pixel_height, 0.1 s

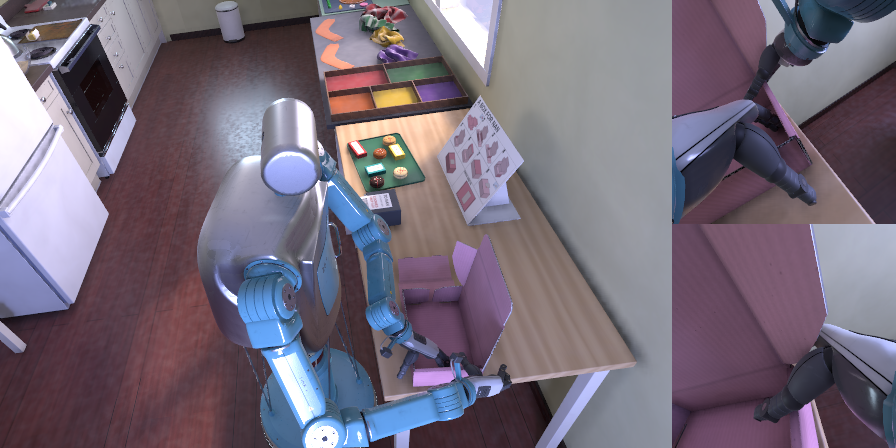R 281 1109 579, 14 50 86, 93 23 -28, 96, tips 16 -7 123, 21 101 126, 4 106 126. L 127 1143 572, -4 95 -31, -100 -4 -1, 96, tips 15 14 122, 21 -102 125, 4 -106 126. Base. Camera 1166, -6 70 71, 100 9 0

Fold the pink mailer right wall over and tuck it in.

R482363056500500500499t499501500i500504498m500500500 L421375019500502504490t500497501i502509502m499505501 B500500500
